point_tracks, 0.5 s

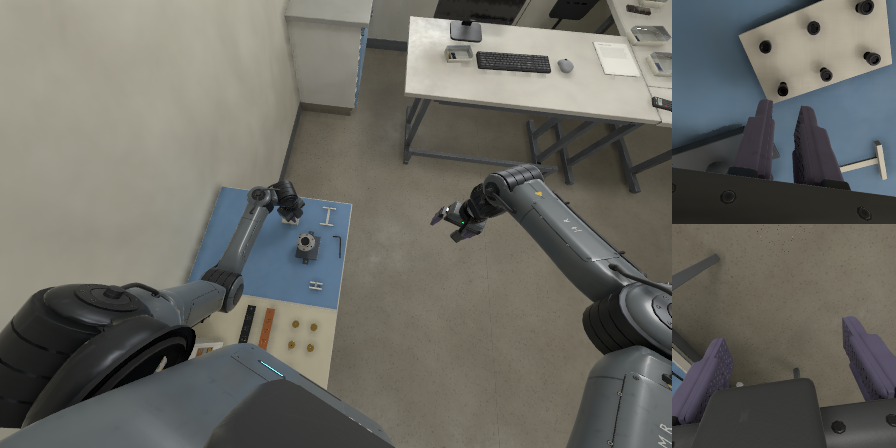R 373 12 738, 0 33 94, 88 45 -15, 94. L -168 -30 929, 0 33 94, 64 -73 26, 20. Base. Camera 933, 0 -33 -94
0: (468.9, 213.2, 0.625)
1: (431.9, 219.1, 0.747)
2: (465.1, 234.6, 0.729)
10: (289.0, 203.8, 0.816)
11: (297.8, 212.2, 0.935)
12: (291.2, 219.2, 0.924)
base: (0.000, 0.000, 0.000)

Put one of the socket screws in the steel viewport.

0: (468.9, 213.2, 0.625)
1: (431.9, 219.0, 0.747)
2: (465.1, 234.6, 0.729)
10: (288.1, 205.0, 0.827)
11: (296.9, 213.1, 0.946)
12: (290.4, 220.1, 0.935)
